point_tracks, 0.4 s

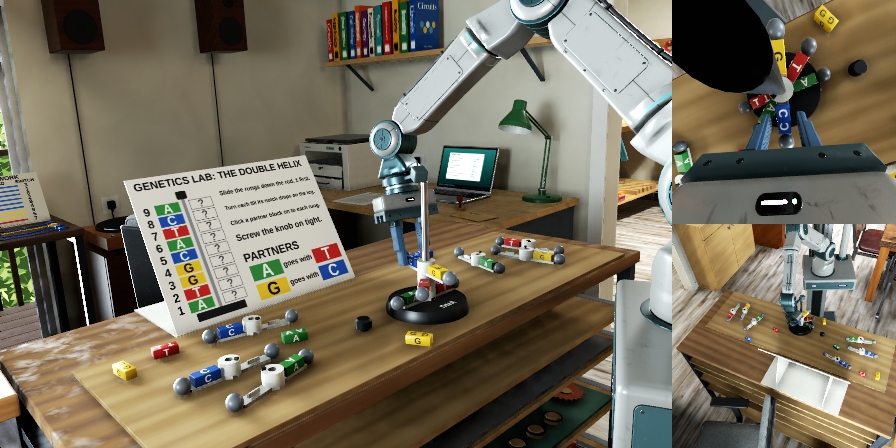R 145 62 1076, 17 99 -4, -92 14 -36, 36. Camera 401, -6 -97 -22
0: (401.9, 193.1, 1.080)
1: (426.1, 254.1, 1.086)
2: (399.6, 259.1, 1.065)

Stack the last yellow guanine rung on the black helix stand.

0: (404.2, 179.8, 1.089)
1: (427.6, 240.7, 1.092)
2: (400.4, 244.9, 1.075)
